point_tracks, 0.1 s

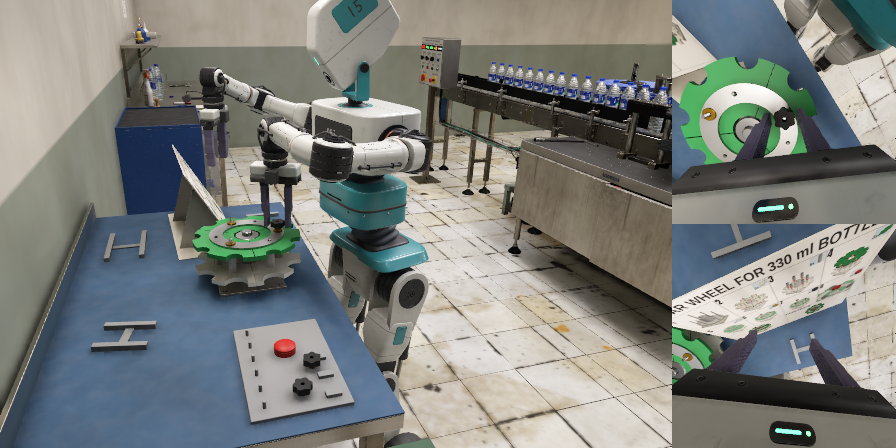R -391 -217 1727, -1 93 37, 15 -37 92, 98. L -162 -5 1447, -1 93 37, 98 8 -19, 49. Base. Camera 699, 1 -93 -37
0: (213.8, 121.0, 1.682)
1: (209.9, 162.0, 1.672)
2: (222.7, 153.0, 1.781)
10: (275.0, 179.5, 1.402)
11: (288.5, 222.1, 1.440)
12: (264.7, 220.0, 1.453)
base: (0.000, 0.000, 0.000)

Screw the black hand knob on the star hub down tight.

0: (213.8, 120.9, 1.681)
1: (209.9, 161.9, 1.672)
2: (222.7, 152.9, 1.780)
10: (275.1, 179.5, 1.401)
11: (288.7, 219.9, 1.456)
12: (264.2, 222.3, 1.437)
